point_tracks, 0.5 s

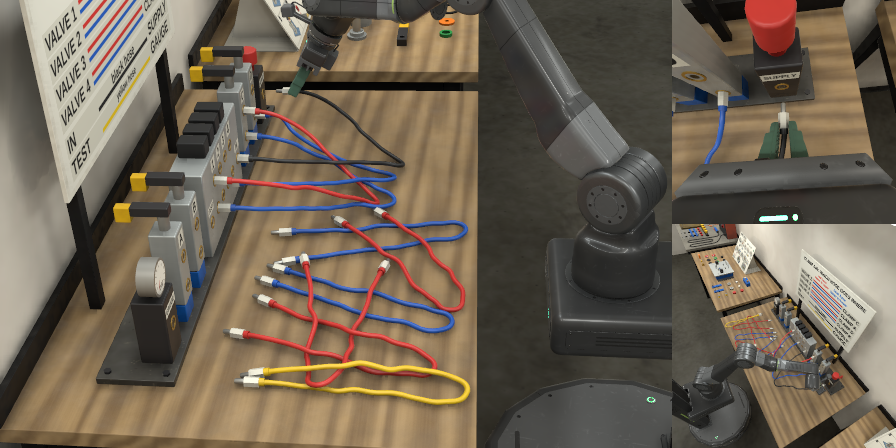R -85 -283 2171, -44 72 54, 13 -54 83, 13. Base. Camera 1025, -5 -84 -54
0: (319.5, 40.2, 2.107)
1: (293.0, 90.4, 2.158)
2: (295.6, 83.5, 2.185)
base: (0.000, 0.000, 0.000)

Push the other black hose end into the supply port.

0: (314.2, 42.8, 2.114)
1: (288.4, 91.4, 2.170)
2: (289.9, 87.2, 2.186)
